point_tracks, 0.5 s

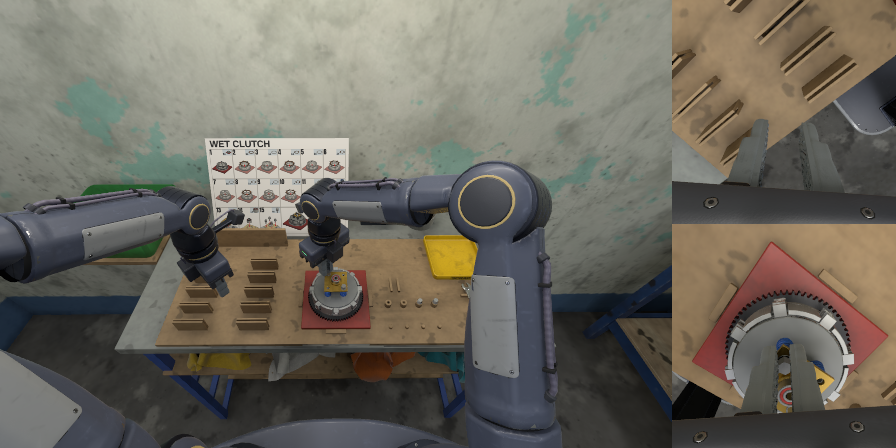R -25 109 741, 0 70 72, 74 -48 47, 9. L -252 134 649, 0 70 72, 71 51 -49, 24. Base. Camera 723, 0 -70 -72
0: (323.5, 234.9, 0.655)
1: (320.4, 270.7, 0.734)
2: (329.3, 264.2, 0.748)
10: (200.4, 249.8, 0.563)
11: (223.6, 291.2, 0.638)
12: (213.0, 278.9, 0.660)
base: (0.000, 0.000, 0.000)

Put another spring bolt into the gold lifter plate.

0: (326.8, 234.9, 0.657)
1: (319.5, 265.5, 0.747)
2: (336.3, 268.9, 0.740)
10: (200.5, 249.7, 0.563)
11: (223.6, 291.2, 0.638)
12: (213.0, 278.9, 0.660)
